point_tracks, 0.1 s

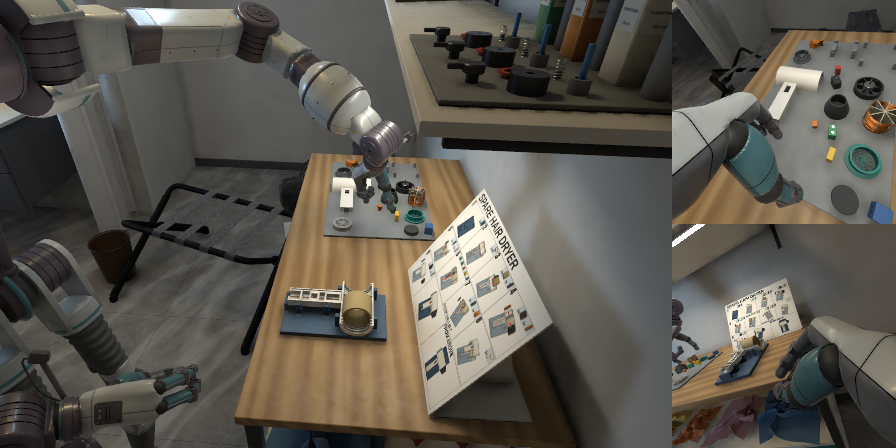R -283 279 765, 39 -1 92, 92 -2 -39, 6, tips 22 45 153, 30 71 155, 6 71 154. L 123 -67 1228, 31 79 53, 64 24 -73, 54, tips 21 -8 153, 21 -109 155, 9 -54 93. Base. Camera 728, 2 -83 -56
0: (127.1, 399.6, 0.654)
1: (177.2, 372.7, 0.770)
2: (188.1, 374.5, 0.759)
3: (0.022, 0.045, 0.153)
4: (0.030, 0.071, 0.155)
5: (0.006, 0.071, 0.154)
10: (365.2, 165.7, 1.164)
11: (385.3, 202.9, 1.201)
12: (367.7, 198.1, 1.255)
13: (0.021, -0.008, 0.153)
14: (0.021, -0.109, 0.155)
15: (0.009, -0.054, 0.093)
base: (0.000, 0.000, 0.000)

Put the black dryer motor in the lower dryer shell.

0: (127.2, 399.6, 0.654)
1: (177.1, 372.7, 0.770)
2: (188.1, 374.5, 0.759)
5: (0.006, 0.071, 0.155)
10: (363.5, 161.1, 1.208)
11: (385.4, 195.3, 1.246)
12: (370.4, 189.5, 1.304)
14: (0.021, -0.108, 0.155)
15: (0.009, -0.055, 0.093)
